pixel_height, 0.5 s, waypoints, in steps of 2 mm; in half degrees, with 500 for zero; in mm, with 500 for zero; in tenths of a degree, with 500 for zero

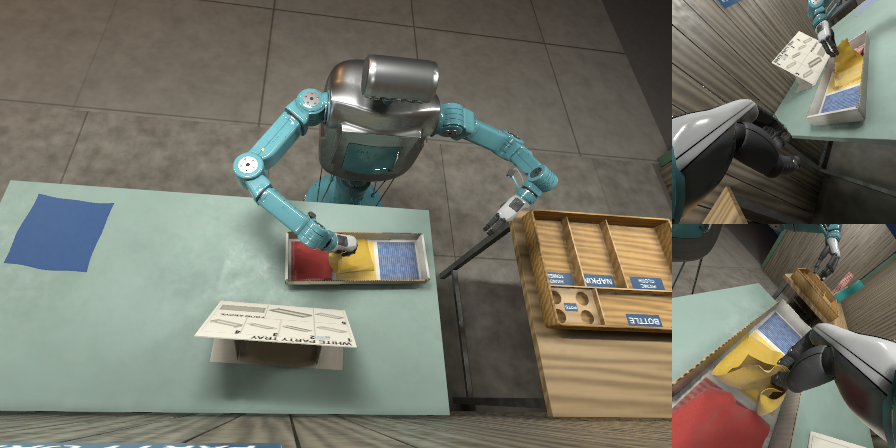R 172 1170 446, 6 100 0, 100 -6 7, 0, tips 14 37 125, 20 49 125, 4 48 126. L 671 1085 529, -19 96 -20, 65 28 71, 27, tips 15 -26 124, 21 -68 125, 4 -68 125. Base. Camera 2076, 11 90 42, 99 -13 0

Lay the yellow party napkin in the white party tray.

R359251438494495554500t503520493i499488495m501493496 L489225496t500500500i500499499m501500501
